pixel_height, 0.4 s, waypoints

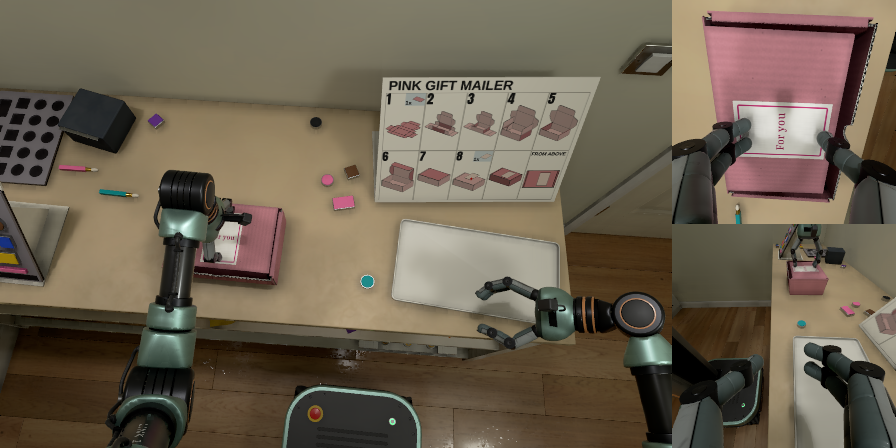R 276 853 142, -84 53 12, 10 -6 99, 44, tips 0 -31 145, 12 30 146, -12 30 147. L -239 912 309, -1 100 3, -11 3 -99, 71, tips 0 45 145, 12 -43 146, -12 -43 147. Base. Camera 1004, 0 94 34, 100 0 0

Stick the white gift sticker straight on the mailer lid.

R486311151500500500499t500501500i500500500m500499500 L222236085500500499501t500501500i500500500m500500500 B500500500
